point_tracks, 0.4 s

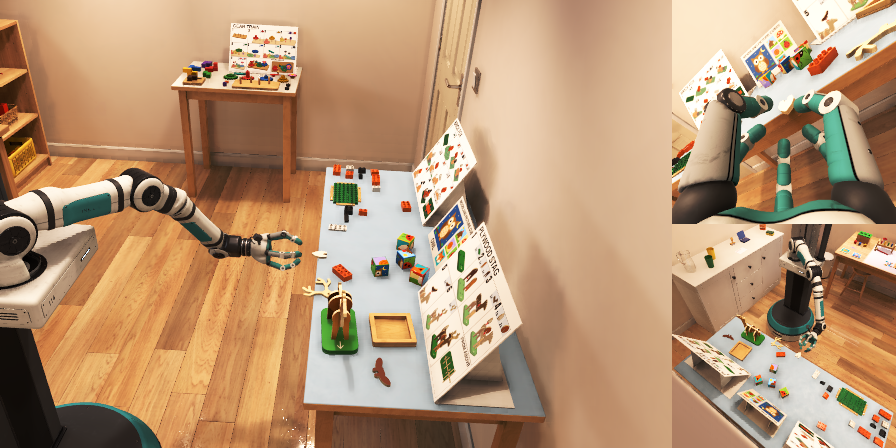R -128 87 1824, 100 7 -2, -5 85 52, 52, tips 0 -34 147, 31 -10 146, 19 26 147, -20 28 147, -31 -10 147. Base. Camera 1048, 5 -85 -52
0: (259.4, 247.2, 1.826)
1: (296.0, 240.6, 1.805)
2: (295.7, 258.6, 1.843)
3: (0.000, -0.034, 0.147)
4: (0.031, -0.010, 0.146)
5: (0.019, 0.026, 0.147)
6: (-0.020, 0.028, 0.147)
7: (-0.031, -0.010, 0.147)
base: (0.000, 0.000, 0.000)

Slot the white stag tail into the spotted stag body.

0: (259.4, 247.2, 1.826)
1: (296.0, 243.5, 1.811)
2: (295.8, 255.9, 1.837)
3: (0.000, -0.019, 0.147)
4: (0.045, -0.014, 0.147)
5: (0.013, 0.019, 0.147)
6: (-0.014, 0.020, 0.147)
7: (-0.044, -0.014, 0.147)
